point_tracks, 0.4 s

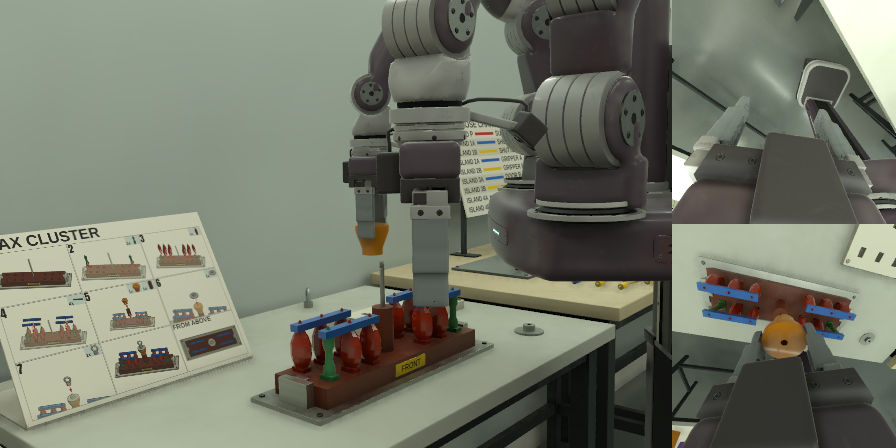R 62 8 1197, 3 99 13, 35 -13 93, 57. L 85 49 636, 3 99 13, 13 -13 98, 94. Base. Camera 1222, -3 -99 -12
0: (370.0, 156.3, 1.182)
1: (364.4, 230.7, 1.162)
2: (378.1, 224.5, 1.233)
10: (428.6, 143.3, 0.620)
11: (429.7, 265.5, 0.692)
12: (429.8, 292.2, 0.580)
base: (0.000, 0.000, 0.000)

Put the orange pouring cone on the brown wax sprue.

0: (378.8, 157.2, 1.167)
1: (374.7, 232.1, 1.150)
2: (386.3, 226.7, 1.212)
10: (428.3, 143.3, 0.620)
11: (429.3, 265.6, 0.692)
12: (429.3, 292.1, 0.580)
